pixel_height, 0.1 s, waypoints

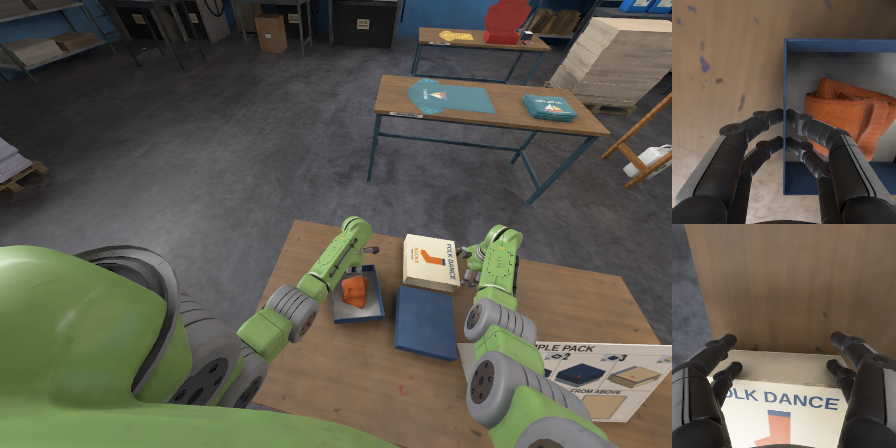R 497 801 397, 3 99 13, -19 14 -97, 105, tips 19 -60 147, 18 60 147, -18 60 147, -18 -60 147. L 62 811 407, 0 100 0, 6 0 -100, 0, tips 18 7 146, 18 -6 147, -18 -6 147, -18 7 146. Base. Camera 857, 0 79 61, 100 0 0

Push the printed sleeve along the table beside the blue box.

R459266057501499500499t500501500i500500500m500500500r500500500 L353273044499516500500t500487493i500521489m500519490r500481490 B500500500
